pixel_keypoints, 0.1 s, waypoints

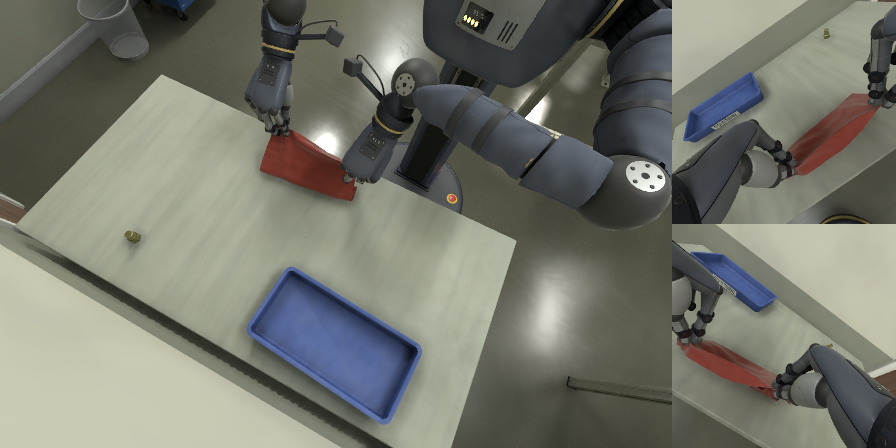R -112 -200 674, 2 45 89, -41 82 -41, 0, tips 16 40 126, 24 49 125, 7 51 127, -10 43 56, -22 42 51. L 31 -113 674, -12 15 98, 55 -81 19, 0, tips 15 -39 126, 23 -48 125, 8 -49 127, -10 -43 56, -22 -42 51. Camera 1536, 5 -36 -93

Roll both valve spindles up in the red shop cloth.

R435282498449350499445360499t501522493i498494497m498489494r500500500l501499501 L526384498517409500511423498t501481493i498508497m497510494r500501501l501500500
